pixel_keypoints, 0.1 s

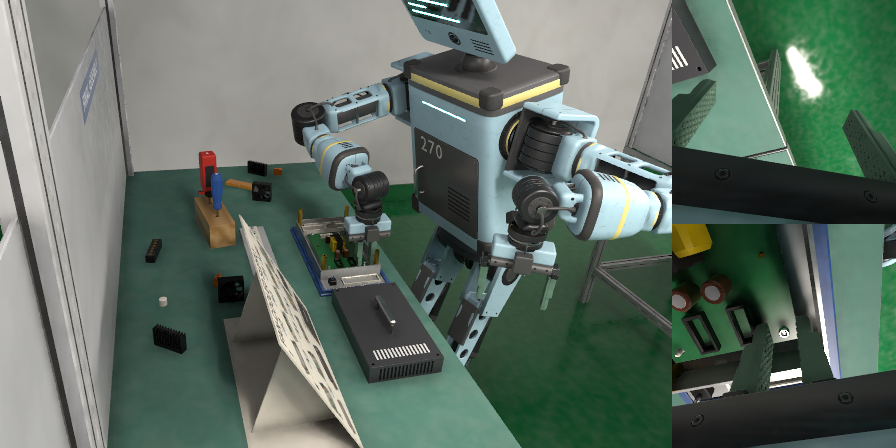R 75 94 1488, -4 89 46, 96 -10 27, 22. L 343 142 1112, -6 89 45, 97 16 -19, 110. Base. Camera 806, 6 -88 -46

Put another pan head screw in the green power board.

R531491500519553499536550501 L686527500 B500500500
